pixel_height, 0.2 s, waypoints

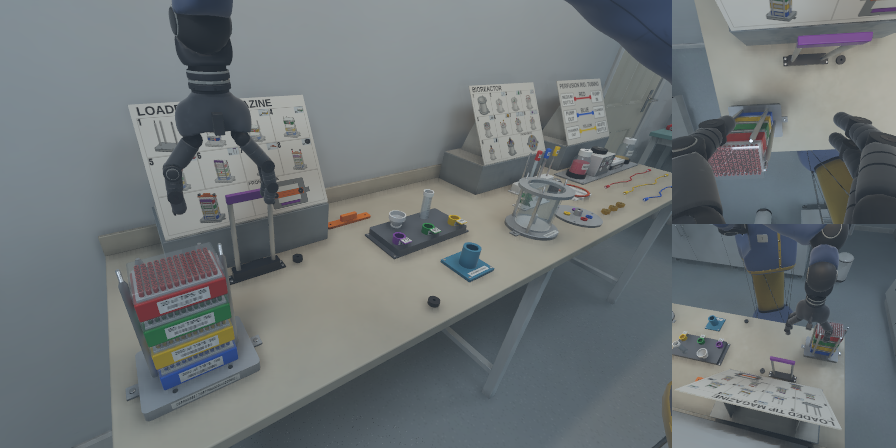R -185 262 530, 0 100 0, 90 0 43, 129, tips 0 -76 177, 15 75 178, -15 75 178. Base. Camera 542, 2 50 86, 100 -4 0

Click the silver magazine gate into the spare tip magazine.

R236186274500501500497t500502500i500498500m500497500 B500500500
